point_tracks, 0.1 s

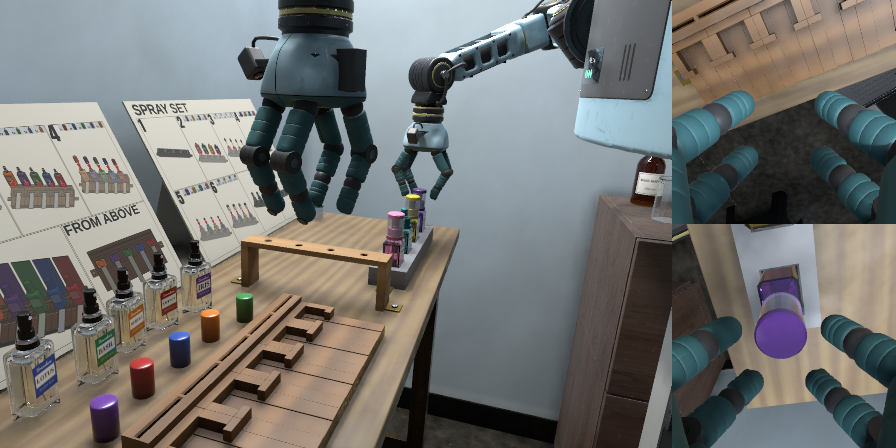R 172 -69 997, -4 96 27, -89 -16 44, 42, tips 18 -31 130, 19 28 131, -19 21 132, -19 -21 132. L -22 -22 433, -4 96 27, 67 -17 72, 32, tips 19 24 131, 19 -24 131, -19 -24 131, -19 24 131. Base. Camera 301, 4 -96 -27
0: (426.0, 128.1, 0.965)
1: (436.0, 190.6, 0.983)
2: (406.1, 186.7, 1.011)
3: (0.018, -0.031, 0.130)
4: (0.019, 0.028, 0.131)
5: (-0.019, 0.021, 0.132)
6: (-0.019, -0.021, 0.132)
10: (314.0, 52.3, 0.401)
11: (330.6, 193.4, 0.452)
12: (287.9, 201.5, 0.414)
13: (0.019, 0.024, 0.131)
14: (0.019, -0.024, 0.131)
15: (-0.019, -0.024, 0.131)
16: (-0.019, 0.024, 0.131)
base: (0.000, 0.000, 0.000)

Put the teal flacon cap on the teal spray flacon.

0: (426.1, 128.0, 0.965)
1: (435.4, 190.4, 0.984)
2: (406.9, 186.7, 1.010)
3: (0.018, -0.028, 0.130)
4: (0.019, 0.027, 0.131)
5: (-0.019, 0.027, 0.131)
6: (-0.019, -0.027, 0.131)
10: (314.5, 52.3, 0.401)
11: (330.9, 193.5, 0.452)
12: (288.5, 201.6, 0.414)
15: (-0.019, -0.023, 0.131)
